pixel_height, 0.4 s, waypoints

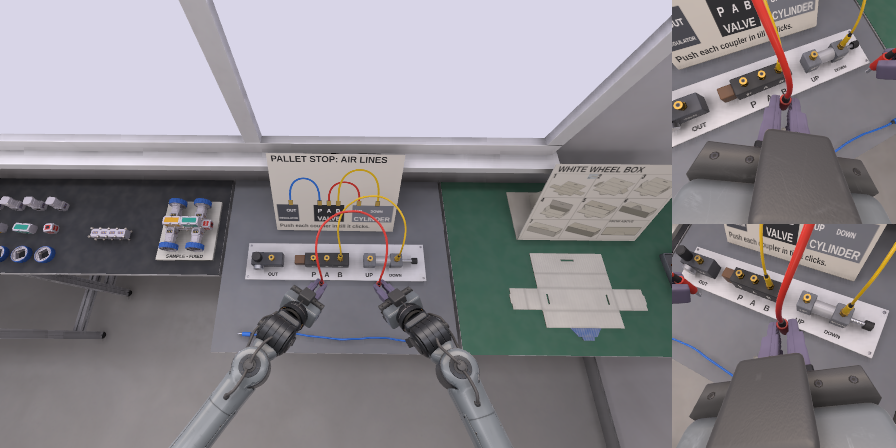R 125 833 133, -38 69 62, 85 0 53, 13. L -47 831 136, 40 68 61, 83 1 -55, 13. Base. Head 0 69. Camera 1020, 0 93 36, 100 0 0

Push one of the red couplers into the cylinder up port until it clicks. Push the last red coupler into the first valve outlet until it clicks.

R374260136505513503487 L323259138505485496487 B500500500 E499500
